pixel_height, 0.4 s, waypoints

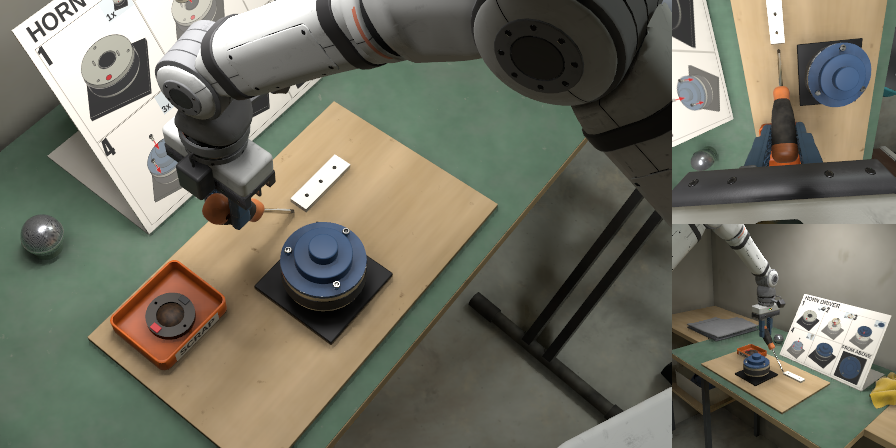R -114 866 570, 0 100 0, 78 0 -63, 29. Camera 1014, 1 84 54, 100 -1 0

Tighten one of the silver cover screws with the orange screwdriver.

R233198149501500499471
